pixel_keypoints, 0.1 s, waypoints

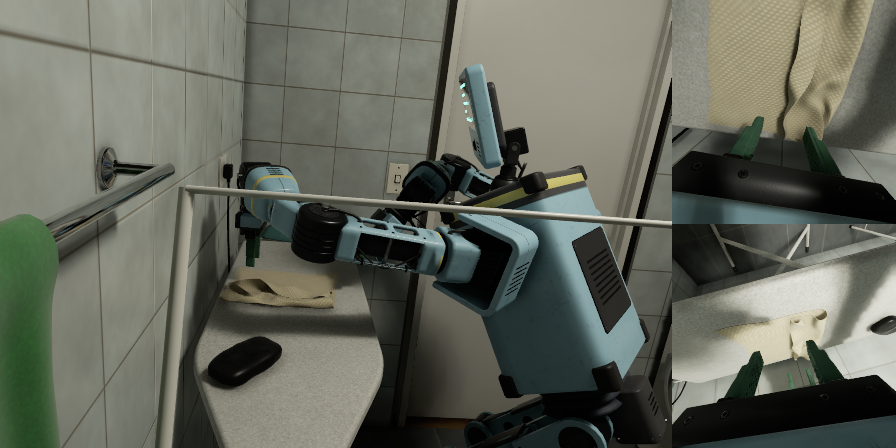R 69 72 1243, -69 73 5, 11 17 -98, 60. L -210 84 1205, -9 96 26, -2 26 -96, 55. Camera 1374, 9 -96 -25

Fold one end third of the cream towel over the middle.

R546523503506559487517575490 L412481493408557493413542494
